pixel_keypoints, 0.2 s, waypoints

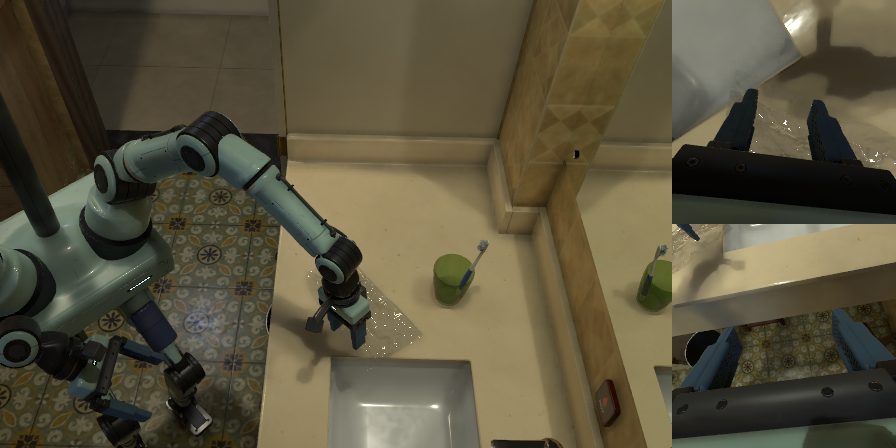R -321 277 1096, 76 43 48, -3 77 -64, 94. L 23 216 1279, 8 69 72, -68 -49 54, 53. Camera 1961, 1 -64 -77

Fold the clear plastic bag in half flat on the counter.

R246706500 L498613497498657494524678496
